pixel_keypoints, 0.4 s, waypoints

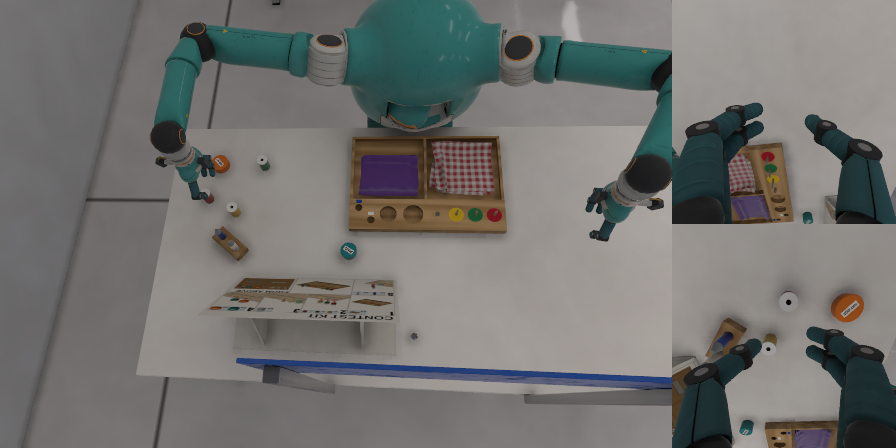R -348 -107 1248, 10 36 93, 4 -93 36, 49, tips 0 -34 145, 12 33 147, -12 33 146. L 596 -7 1074, 10 36 93, -22 92 -33, 46, tips 0 32 145, 12 -31 147, -12 -31 147. Base. Camera 1216, -9 -36 -93

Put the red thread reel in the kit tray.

R347415540363464536367427537t500500500i500501500m500500500 L782461499758511501759476498t500499500i500500500m500501500
